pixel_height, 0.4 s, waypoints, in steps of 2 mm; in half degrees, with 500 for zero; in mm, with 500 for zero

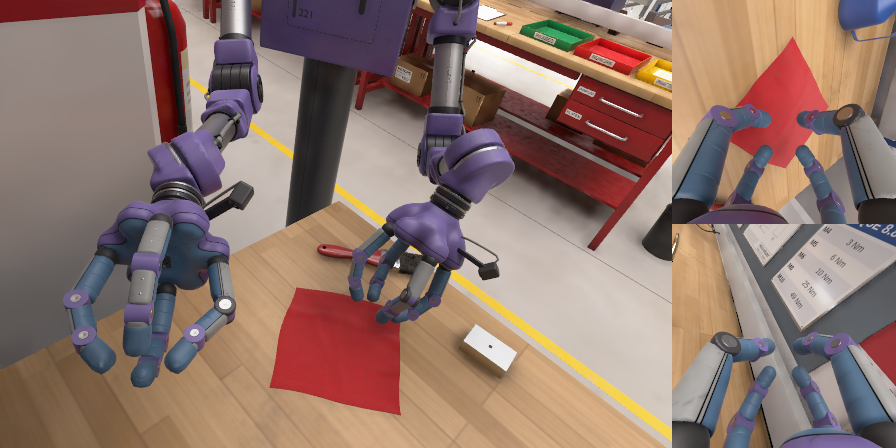R -120 370 215, 11 6 -99, -99 -6 -11, 40, tips 0 -30 179, 30 0 179, 0 30 179, -30 0 179. L 158 534 435, -42 81 -41, 3 -44 -90, 54, tips 0 37 179, 37 0 179, 0 -37 178, -38 0 179. Camera 1506, 11 65 75, 99 -16 0

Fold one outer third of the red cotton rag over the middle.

R227367529543469493500i500500499m500500499r500500499 L383298485496476504501t500501500i500500500m500500500r500500500
